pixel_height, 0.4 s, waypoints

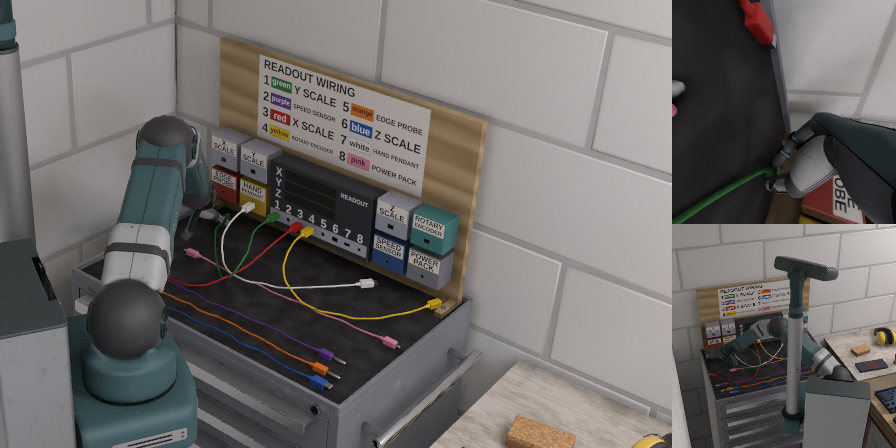R -194 1103 2012, 54 70 47, -65 0 76, 5, tips 13 22 125, 20 44 117, 5 40 64. Base. Camera 1118, 3 48 88, 100 -6 0

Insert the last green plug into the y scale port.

R215221015500497496495t501507499i500496498m500500501 B500500500
